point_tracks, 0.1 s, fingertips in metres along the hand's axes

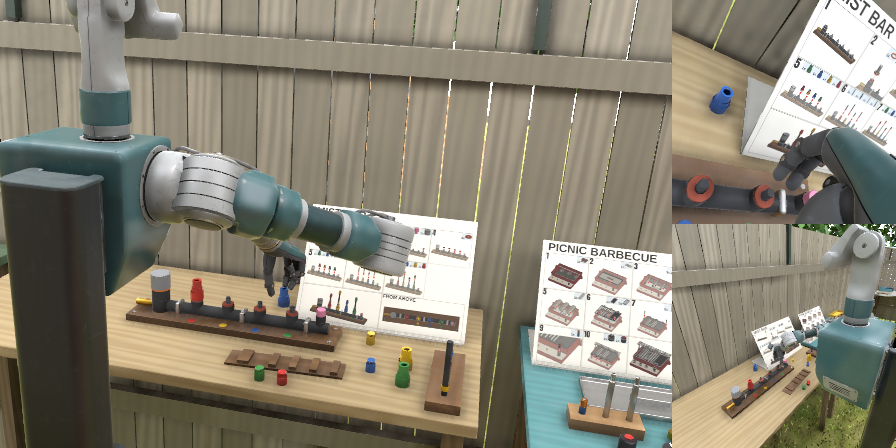R -128 144 1544, -5 95 30, 59 -21 78, 43, tips 15 18 124, 24 76 125, 6 75 125, -10 40 66, -21 39 60. Base. Camera 745, 5 -95 -30
0: (280.7, 236.3, 1.508)
1: (270.2, 289.7, 1.520)
2: (288.0, 281.8, 1.569)
3 thumb: (0.015, 0.018, 0.124)
4 index: (0.024, 0.076, 0.125)
5 middle: (0.006, 0.075, 0.125)
6 ring: (-0.010, 0.040, 0.066)
7 little: (-0.021, 0.039, 0.060)
base: (0.000, 0.000, 0.000)

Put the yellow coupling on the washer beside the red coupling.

0: (299.9, 240.9, 1.493)
1: (289.5, 294.9, 1.504)
2: (306.0, 286.5, 1.554)
5 middle: (0.006, 0.076, 0.125)
